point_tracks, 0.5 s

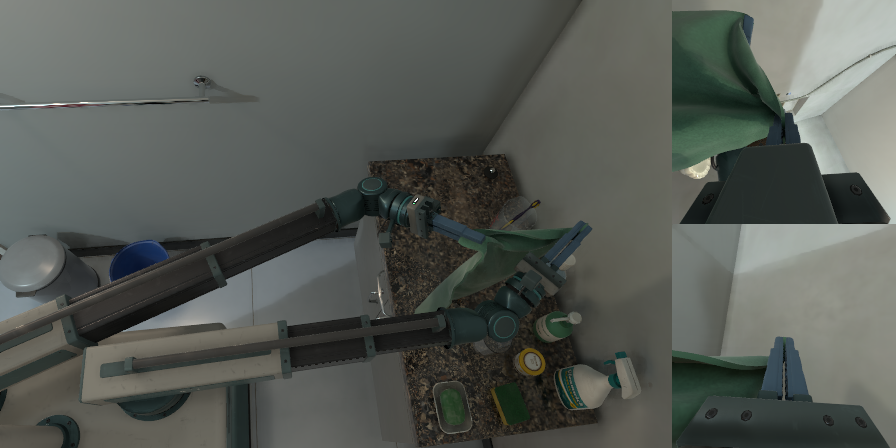R 467 11 806, 69 -73 0, 68 64 -35, 3. L 259 29 777, 75 37 -54, -23 -63 -74, 3. Camera 2075, 7 -44 -90
0: (537.2, 274.6, 0.806)
1: (575.4, 224.8, 0.810)
2: (585.9, 232.5, 0.802)
10: (419.8, 215.3, 0.842)
11: (476.4, 234.9, 0.768)
12: (476.2, 242.5, 0.785)

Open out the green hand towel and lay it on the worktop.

0: (537.4, 274.0, 0.807)
1: (576.3, 224.7, 0.810)
2: (585.7, 231.7, 0.803)
10: (419.0, 215.1, 0.843)
11: (475.6, 235.1, 0.770)
12: (475.4, 241.7, 0.785)
